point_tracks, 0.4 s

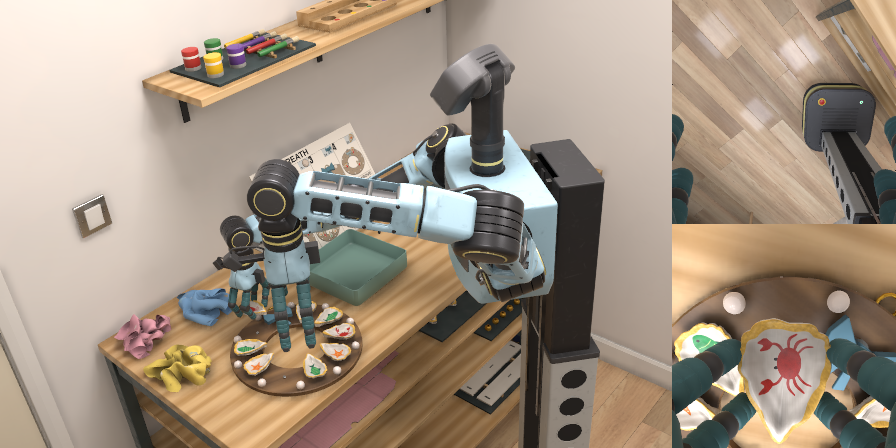R -209 207 1874, 11 84 53, 48 -51 71, 46, tips 19 -30 131, 19 32 131, -19 25 131, -19 -25 131. L -62 138 1160, 11 84 53, -9 -52 85, 112, tips 19 66 131, 19 -66 131, -19 -66 131, -19 66 131. Base. Camera 1242, -10 -84 -53
0: (243.1, 267.1, 1.810)
1: (243.9, 313.9, 1.850)
2: (258.7, 298.3, 1.897)
3: (0.019, -0.030, 0.131)
4: (0.019, 0.032, 0.131)
5: (-0.019, 0.025, 0.131)
6: (-0.019, -0.025, 0.131)
10: (283.8, 248.2, 1.097)
11: (293.0, 286.8, 1.216)
12: (297.0, 339.9, 1.104)
13: (0.019, 0.066, 0.131)
14: (0.019, -0.066, 0.131)
15: (-0.019, -0.066, 0.131)
16: (-0.019, 0.066, 0.131)
base: (0.000, 0.000, 0.000)

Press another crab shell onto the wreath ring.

0: (244.6, 265.6, 1.813)
1: (246.8, 310.7, 1.857)
2: (258.3, 298.7, 1.894)
3: (0.019, -0.024, 0.130)
4: (0.019, 0.021, 0.129)
5: (-0.019, 0.021, 0.130)
6: (-0.019, -0.021, 0.129)
10: (286.7, 244.3, 1.100)
11: (295.4, 283.5, 1.219)
12: (299.5, 335.9, 1.107)
base: (-0.001, -0.001, -0.001)
